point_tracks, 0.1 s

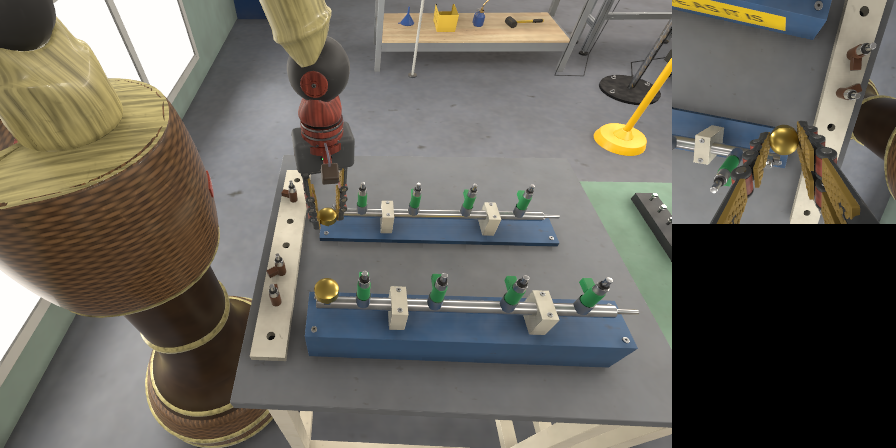R -17 -23 694, 2 65 76, -98 16 -11, 34. Base. Camera 631, -2 -65 -76
0: (323.2, 161.5, 0.603)
1: (340.2, 208.7, 0.697)
2: (312.0, 213.2, 0.691)
base: (0.000, 0.000, 0.000)

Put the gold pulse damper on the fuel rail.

0: (328.3, 150.8, 0.620)
1: (334.8, 198.1, 0.715)
2: (326.3, 202.6, 0.708)
